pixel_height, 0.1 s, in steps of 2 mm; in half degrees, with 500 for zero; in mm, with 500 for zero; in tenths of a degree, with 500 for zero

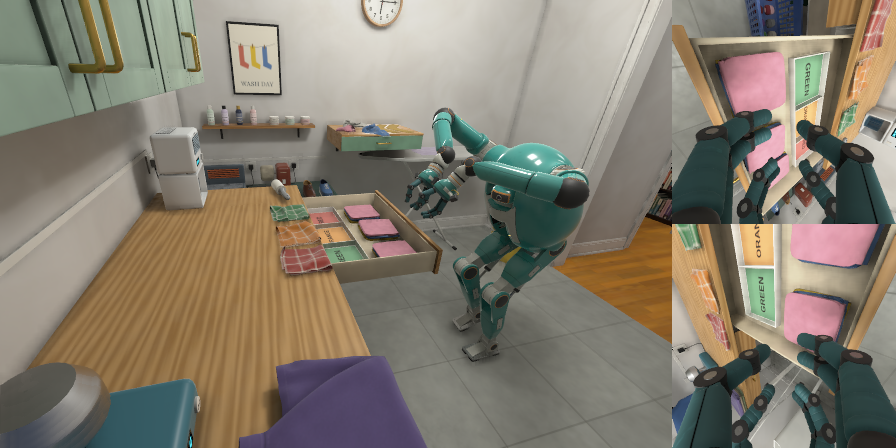R 321 458 1144, -57 75 -33, 71 65 28, 29, tips 0 -24 146, 12 22 147, -12 22 147. L 344 460 1066, -65 76 1, -76 -64 -10, 27, tips 0 23 145, 12 -21 147, -12 -21 147. Base. Camera 1433, 1 44 90, 100 -3 0

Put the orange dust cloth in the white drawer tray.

R410202487500500500499t500500500i500499500m500499500 L420210486500500500501t500500500i500500500m500500500 B543496500
